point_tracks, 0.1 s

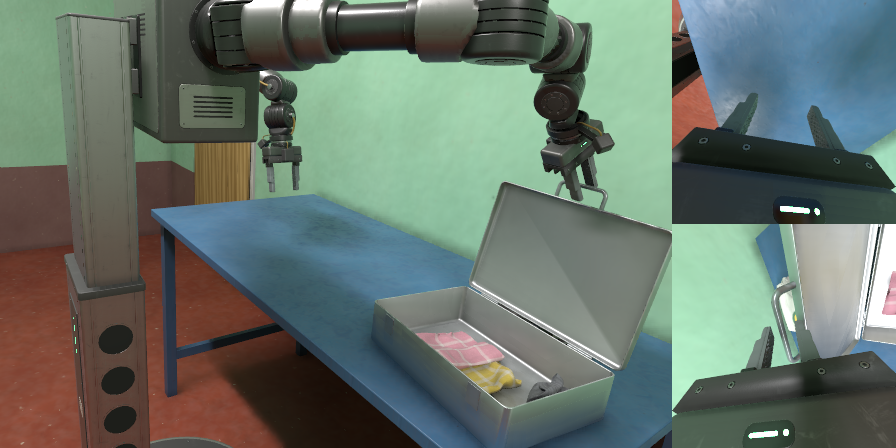R 469 -68 964, 44 74 51, -77 60 -21, 31. L -156 -110 1526, 5 99 13, 82 -11 57, 70. Base. Camera 541, 8 -95 -29
0: (569.5, 134.6, 0.903)
1: (591.5, 179.3, 0.969)
2: (573.7, 194.9, 0.959)
10: (280.7, 145.8, 1.511)
11: (296.1, 185.2, 1.552)
12: (269.8, 187.3, 1.501)
base: (0.000, 0.000, 0.000)

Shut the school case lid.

0: (569.9, 135.3, 0.904)
1: (591.1, 180.6, 0.970)
2: (575.0, 194.7, 0.960)
10: (280.7, 145.8, 1.511)
11: (296.0, 185.2, 1.552)
12: (269.8, 187.3, 1.501)
